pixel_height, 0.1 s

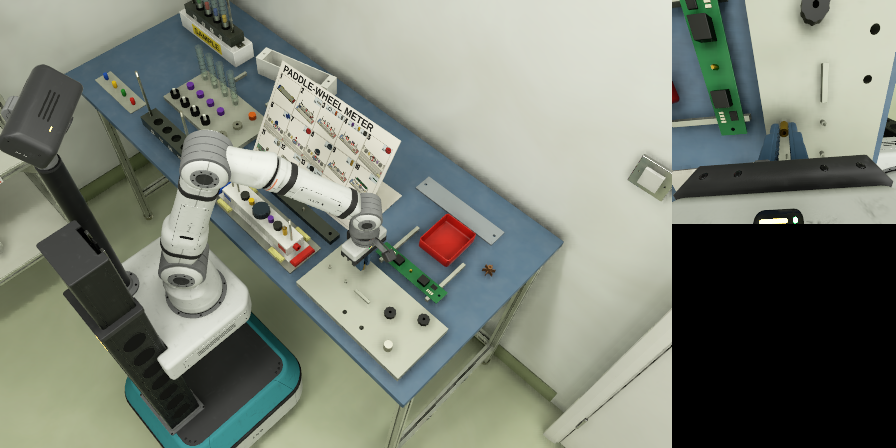R 70 1329 783, 0 100 0, -72 0 -69, 12. Base. Camera 1356, 0 83 56, 100 0 0

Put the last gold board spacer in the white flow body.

R362261029500500500496 B500500500
